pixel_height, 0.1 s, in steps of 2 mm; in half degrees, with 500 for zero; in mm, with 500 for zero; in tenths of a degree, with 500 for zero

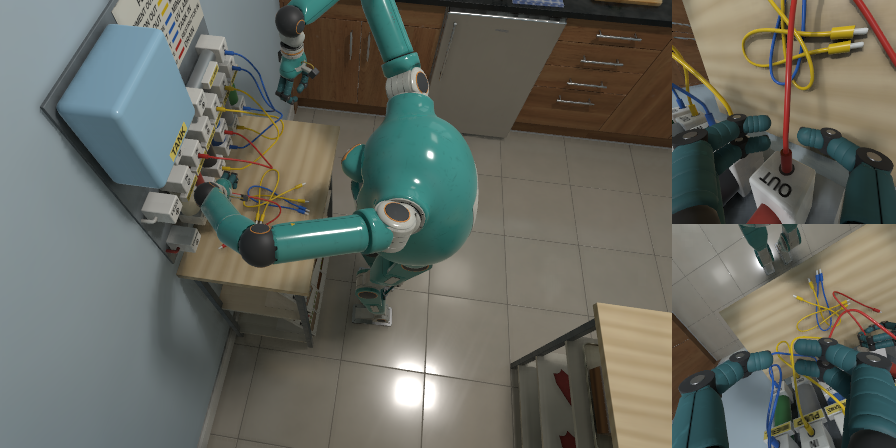R -118 907 928, -2 100 -5, -55 -5 -83, 20, tips 0 -19 130, 12 18 131, -12 18 131. L -339 1146 748, 1 82 58, -22 57 -79, 25, tips 0 22 129, 12 -20 131, -12 -21 130. Base. Camera 2109, 0 88 48, 100 0 0

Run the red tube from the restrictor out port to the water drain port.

R295095601t500500500i500500500m500500500 L230191483499499500501t500500500i500500500m500500500 B500500500
